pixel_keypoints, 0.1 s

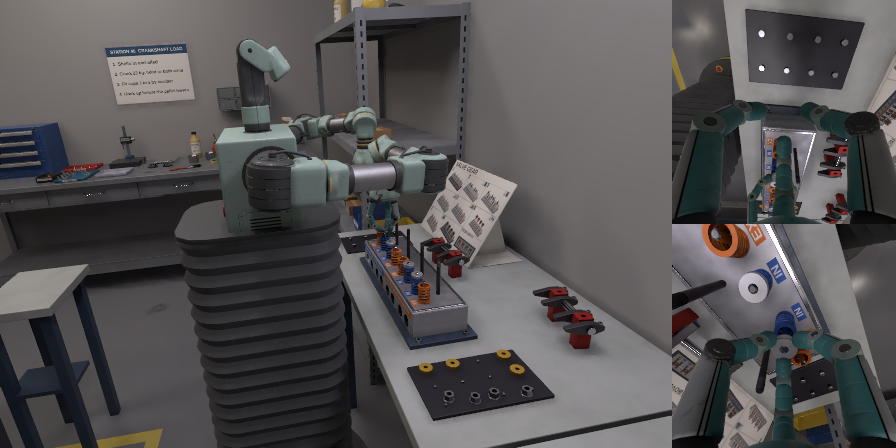R 153 8 1326, 6 94 34, -64 -22 73, 21, tips 0 -17 146, 15 10 146, -18 10 146. L 110 -120 1501, 6 94 33, 70 -28 65, 41, tips 0 28 146, 25 -14 146, -25 -14 147. Base. Camera 625, -6 -94 -34

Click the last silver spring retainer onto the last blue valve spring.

R547447499551505503545501495t499514494i483491491m521487488 L529398500536445502523452498t500499500i500500500m500500500 B500500500
